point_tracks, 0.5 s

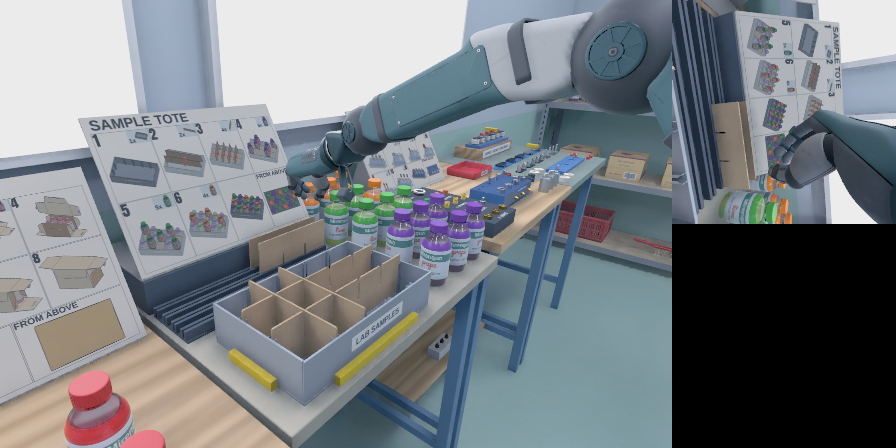R -51 -61 832, 6 49 87, -94 -27 22, 12, tips 15 33 124, 22 60 125, 4 61 125. Base. Camera 412, 3 -93 -37
0: (301.8, 155.4, 0.727)
1: (317.2, 194.8, 0.828)
2: (302.5, 190.7, 0.835)
3: (0.015, 0.033, 0.124)
4: (0.022, 0.060, 0.125)
5: (0.004, 0.061, 0.125)
base: (0.000, 0.000, 0.000)

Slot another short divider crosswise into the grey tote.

0: (302.1, 155.3, 0.728)
1: (317.3, 194.8, 0.829)
2: (302.6, 190.8, 0.836)
base: (0.132, -0.013, -0.205)
